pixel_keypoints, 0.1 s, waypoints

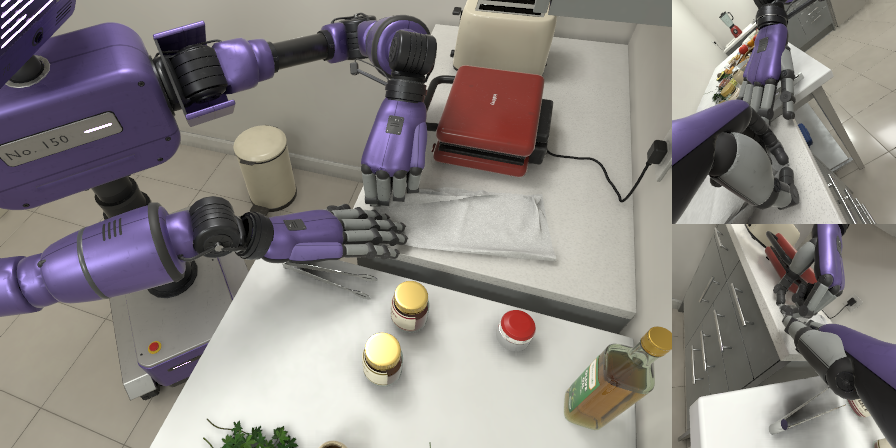R -16 106 1066, 27 63 72, 87 -48 9, 52, tips 97 182 131, 47 251 169, 8 269 179, -31 254 170, -70 215 149. L 112 -71 1129, 7 64 77, 31 -74 59, 0, tips 29 -64 196, 31 -97 198, 11 -76 129, -17 -70 116, -37 -68 104. Camera 1754, -7 -63 -78

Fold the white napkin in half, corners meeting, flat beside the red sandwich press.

R478519500480576500505556500t500500500i500500500m500499501r500500500 L543405499544454499542463499t500492499i500507500m500500501r500500499l500500500
